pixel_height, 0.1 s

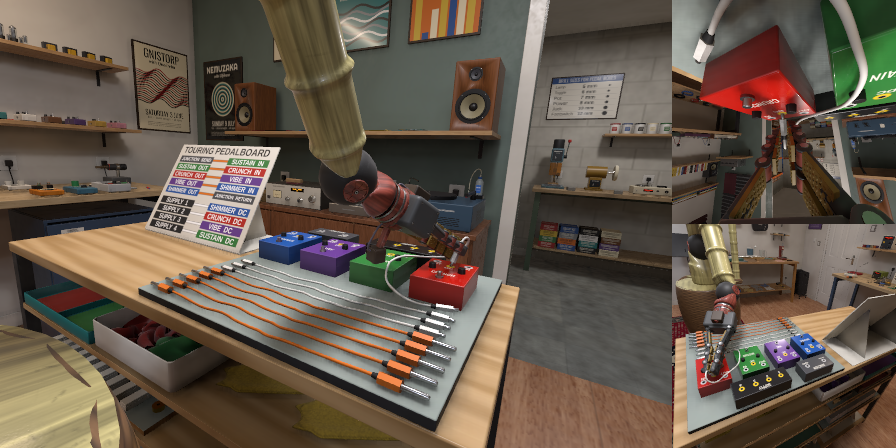R 226 159 608, 75 47 47, -53 0 85, 9. Camera 253, 1 20 98, 100 -4 0

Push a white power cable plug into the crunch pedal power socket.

R452248090500500500491
